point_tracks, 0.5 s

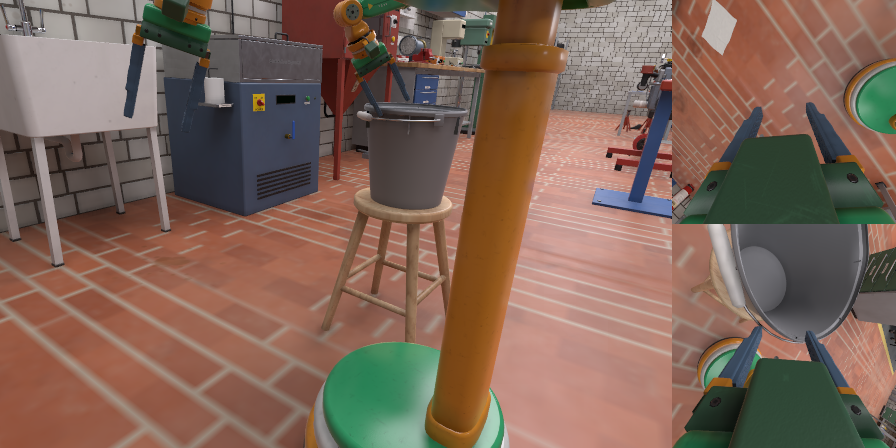R 138 -297 1006, 49 72 49, 87 -46 -20, 64. L -254 -155 585, -36 86 37, 88 17 45, 64. Camera 796, 4 -94 -35
0: (369.1, 57.8, 0.947)
1: (376.0, 111.2, 1.014)
2: (406.4, 93.7, 0.997)
10: (175.7, 28.4, 0.540)
11: (188.5, 123.2, 0.604)
12: (125.4, 106.1, 0.566)

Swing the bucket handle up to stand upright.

0: (335.1, 71.2, 0.980)
1: (352.8, 116.9, 1.058)
2: (375.7, 92.7, 1.047)
10: (175.3, 28.5, 0.540)
11: (188.2, 123.4, 0.604)
12: (125.0, 106.4, 0.566)
